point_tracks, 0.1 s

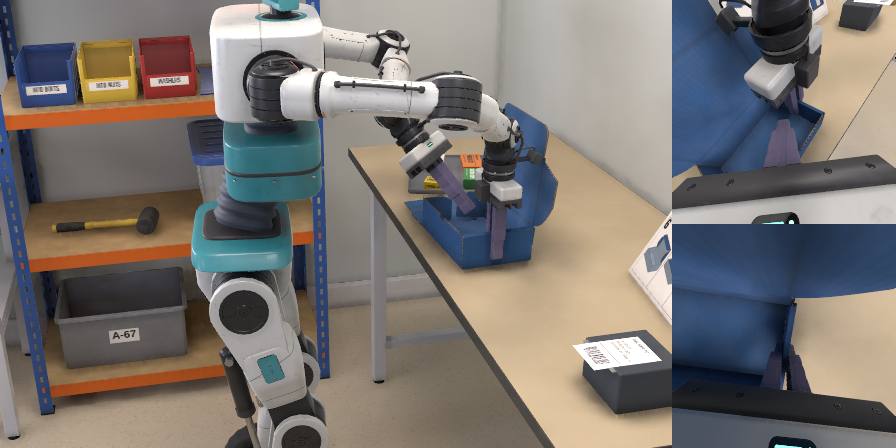R 331 57 1927, 2 92 39, 26 38 -89, 9. L 278 -37 1957, 62 78 0, -53 42 -74, 0. Base. Camera 857, -2 -92 -40
0: (496.5, 196.7, 1.880)
1: (491.0, 247.5, 1.940)
2: (496.6, 253.0, 1.915)
10: (431.0, 161.0, 1.957)
11: (464.3, 207.3, 1.949)
12: (468.3, 203.4, 1.964)
base: (0.000, 0.000, 0.000)

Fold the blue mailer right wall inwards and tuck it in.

0: (496.5, 196.8, 1.880)
1: (491.1, 247.7, 1.940)
2: (496.4, 252.9, 1.916)
10: (428.6, 178.5, 1.920)
11: (470.5, 219.1, 1.908)
12: (473.1, 215.3, 1.925)
